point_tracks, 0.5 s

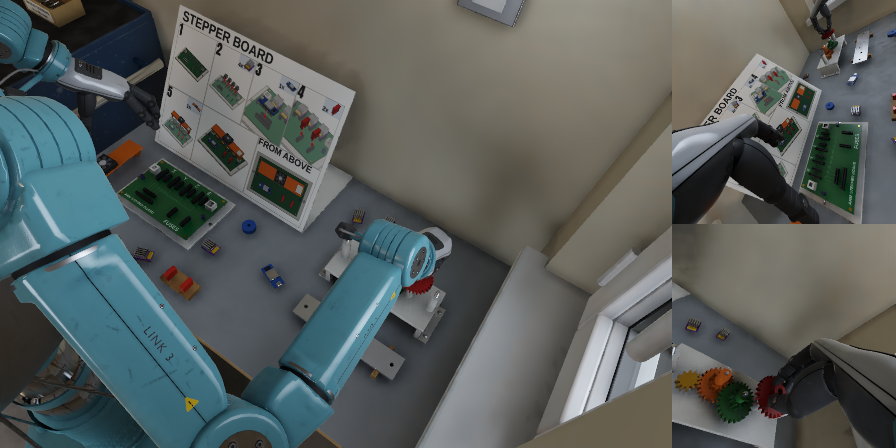R 135 79 766, -2 56 83, 76 -53 38, 11, tips 15 32 125, 22 58 125, 4 59 125. L -389 -174 834, -7 58 81, -95 22 -24, 96, tips 15 12 123, 21 -106 124, 4 -106 125. Base. Camera 786, 7 -58 -81
0: (430.6, 231.1, 0.667)
1: (410.1, 276.1, 0.760)
2: (423.2, 265.5, 0.772)
3: (0.015, 0.032, 0.125)
4: (0.022, 0.058, 0.125)
5: (0.004, 0.059, 0.125)
10: (96.2, 70.2, 0.737)
11: (84.9, 131.9, 0.821)
12: (152.9, 121.2, 0.848)
13: (0.015, 0.012, 0.123)
14: (0.021, -0.106, 0.124)
15: (0.004, -0.106, 0.125)
base: (0.000, 0.000, 0.000)

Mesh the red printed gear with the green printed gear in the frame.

0: (429.6, 233.6, 0.671)
1: (411.7, 276.1, 0.767)
2: (420.1, 269.3, 0.774)
3: (0.016, 0.043, 0.121)
4: (0.021, 0.050, 0.123)
5: (0.004, 0.055, 0.124)
